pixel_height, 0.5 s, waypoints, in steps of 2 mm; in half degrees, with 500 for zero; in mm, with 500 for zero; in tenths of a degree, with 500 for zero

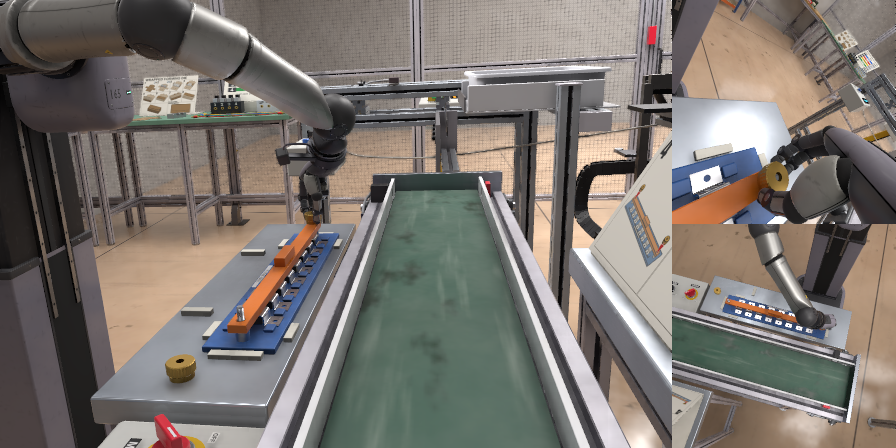R -53 251 987, -1 100 0, -32 0 95, 22, tips 13 21 104, 20 57 105, 5 56 105, -8 36 46. Base. Camera 1138, -1 26 96, 100 5 0

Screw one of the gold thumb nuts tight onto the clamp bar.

R313214444500500499503t500498500i500503500m500502500r500500500 B500500500
